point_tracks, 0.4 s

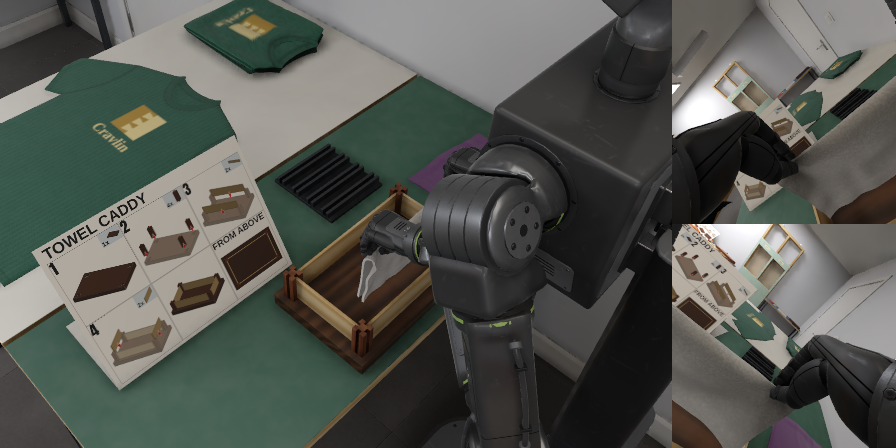R 204 -69 1222, -28 42 86, -66 -74 14, 1, tips 12 26 105, 15 39 104, 3 39 106, -11 38 102, -24 40 91. L 72 33 1130, -29 42 86, 66 74 -14, 0, tips 12 -27 105, 16 -40 105, 3 -40 106, -11 -38 102, -24 -40 92. Base. Camera 1106, 0 -67 -74
0: (477.5, 151.2, 1.118)
1: (450.7, 189.1, 1.220)
2: (442.9, 180.8, 1.223)
3: (0.012, 0.026, 0.105)
4: (0.015, 0.039, 0.104)
5: (0.003, 0.039, 0.106)
6: (-0.011, 0.038, 0.102)
7: (-0.024, 0.040, 0.091)
10: (404.3, 211.9, 1.026)
11: (381.4, 247.0, 1.128)
12: (373.5, 238.2, 1.131)
13: (0.012, -0.027, 0.105)
14: (0.016, -0.040, 0.105)
15: (0.003, -0.040, 0.106)
16: (-0.011, -0.038, 0.102)
17: (-0.024, -0.040, 0.092)
base: (0.000, 0.000, 0.000)

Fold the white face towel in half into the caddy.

0: (477.7, 151.0, 1.118)
1: (450.7, 188.9, 1.220)
2: (443.2, 180.9, 1.223)
3: (0.014, 0.044, 0.099)
4: (0.016, 0.030, 0.100)
5: (0.004, 0.034, 0.103)
7: (-0.023, 0.040, 0.091)
10: (404.4, 211.8, 1.026)
11: (381.5, 247.0, 1.128)
12: (373.6, 238.1, 1.131)
13: (0.014, -0.043, 0.099)
14: (0.016, -0.030, 0.101)
15: (0.004, -0.034, 0.103)
16: (-0.011, -0.039, 0.102)
17: (-0.023, -0.041, 0.092)
